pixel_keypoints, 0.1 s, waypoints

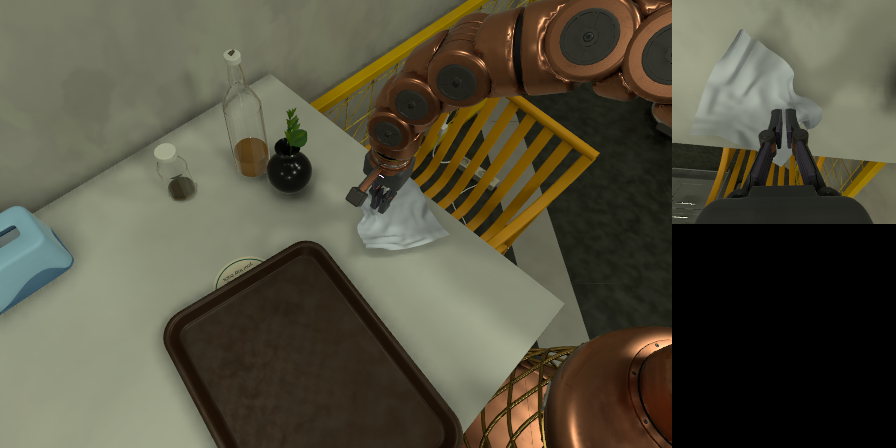R 83 -40 818, -4 52 85, -81 -51 28, 4. Camera 718, 4 -51 -86

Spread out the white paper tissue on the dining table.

R550414520548479517535468519
